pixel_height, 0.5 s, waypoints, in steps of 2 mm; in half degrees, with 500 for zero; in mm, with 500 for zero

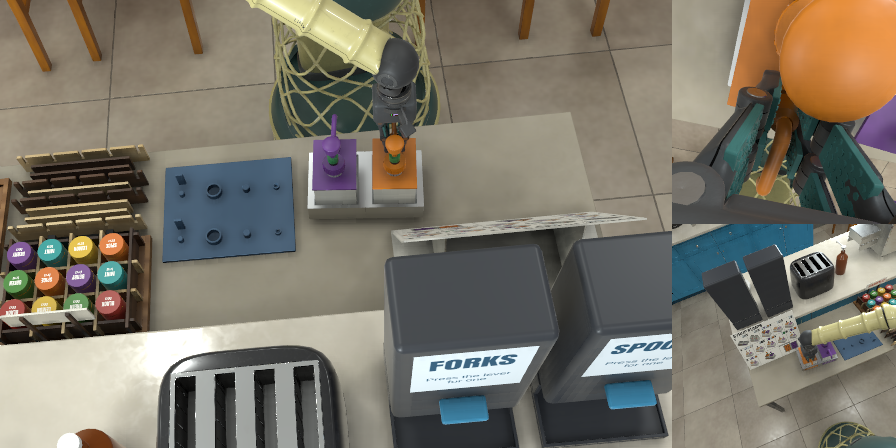R 43 1340 875, 1 100 -1, -100 1 -2, 15. Camera 2289, -5 89 45, 100 5 0

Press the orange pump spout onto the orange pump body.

R393139468500500500493
